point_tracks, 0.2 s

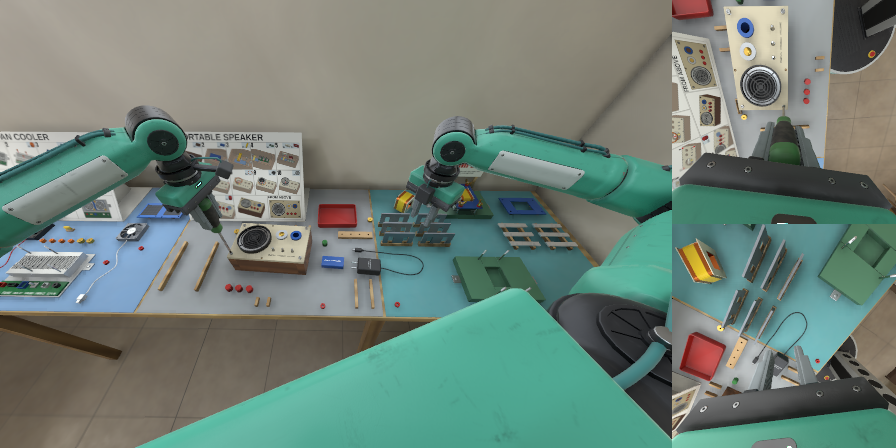R 222 -19 581, 0 66 75, 64 58 -51, 30. L -293 -12 526, 1 66 75, -26 73 -63, 29. Base. Head -20 49. Camera 613, 0 -66 -75
0: (436.4, 178.1, 0.491)
1: (412.8, 210.4, 0.594)
2: (428.9, 221.2, 0.568)
10: (183.7, 176.3, 0.436)
11: (203.7, 225.6, 0.511)
12: (216.4, 210.8, 0.542)
base: (0.000, 0.000, 0.000)
head: (-0.351, 0.849)

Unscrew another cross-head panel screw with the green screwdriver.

0: (436.4, 178.0, 0.492)
1: (412.7, 210.3, 0.594)
2: (428.8, 221.1, 0.569)
10: (184.5, 177.3, 0.439)
11: (210.7, 221.4, 0.523)
12: (211.7, 215.3, 0.536)
head: (-0.352, 0.849)
